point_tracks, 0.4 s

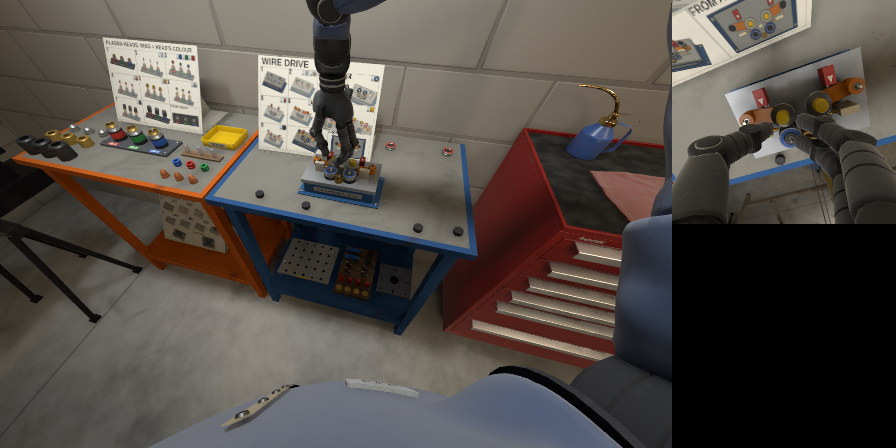R -10 -204 702, -1 63 77, 80 47 -38, 29, tips 0 -27 176, 15 25 178, -15 25 178. Base. Camera 536, 0 -63 -77
0: (331.5, 111.4, 0.609)
1: (325.0, 149.4, 0.711)
2: (338.5, 155.6, 0.693)
3: (0.000, -0.027, 0.176)
4: (0.015, 0.025, 0.178)
5: (-0.015, 0.025, 0.178)
base: (0.000, 0.000, 0.000)

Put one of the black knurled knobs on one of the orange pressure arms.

0: (314.7, 129.0, 0.563)
1: (307.9, 169.0, 0.660)
2: (326.9, 172.1, 0.652)
3: (0.000, -0.029, 0.176)
4: (0.015, 0.027, 0.178)
5: (-0.015, 0.028, 0.178)
